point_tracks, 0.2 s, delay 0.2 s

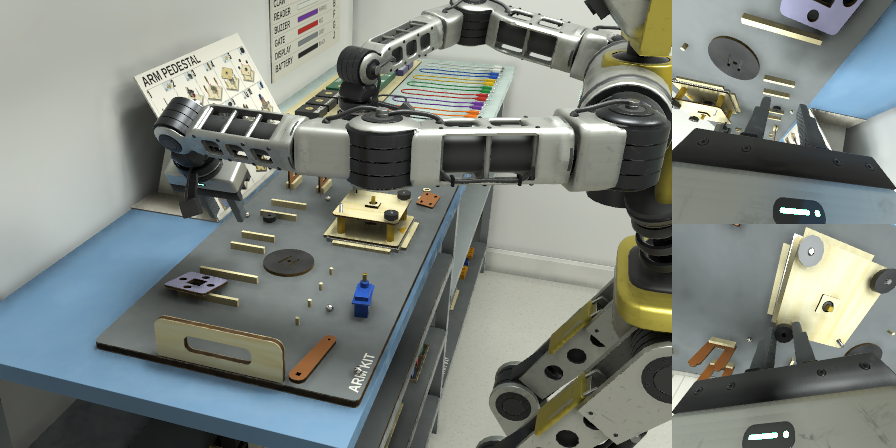R 38 -82 1295, -1 90 44, 20 44 -88, 24. L -174 -21 1128, 16 54 83, -95 -15 28, 37. Base. Camera 588, 1 -90 -44
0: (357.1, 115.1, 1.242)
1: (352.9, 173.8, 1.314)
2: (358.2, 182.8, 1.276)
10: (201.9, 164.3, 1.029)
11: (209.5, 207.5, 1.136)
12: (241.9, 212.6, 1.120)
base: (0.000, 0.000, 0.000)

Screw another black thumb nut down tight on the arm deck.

0: (356.7, 119.9, 1.246)
1: (355.8, 179.4, 1.313)
2: (355.2, 186.1, 1.285)
10: (201.8, 164.4, 1.029)
11: (209.5, 207.6, 1.136)
12: (241.9, 212.7, 1.120)
